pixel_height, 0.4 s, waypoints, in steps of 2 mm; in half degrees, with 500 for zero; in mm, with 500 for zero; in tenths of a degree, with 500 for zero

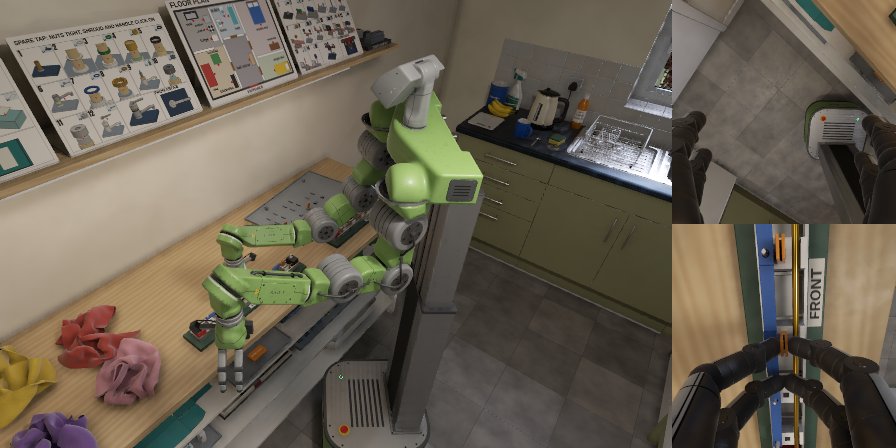R -283 1136 1079, -1 100 0, 79 0 -61, 3, tips 18 -9 146, 18 10 146, -18 7 146, -18 -7 146. L -196 922 662, 0 100 0, -4 0 100, 126, tips 18 74 147, 18 -74 147, -18 -74 147, -18 74 147. Base. Camera 2068, 3 60 80, 100 -5 0

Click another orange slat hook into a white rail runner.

R236294466500500500518t500488501i500507500m500509500r500492500 L235358573500500500500 B500500500
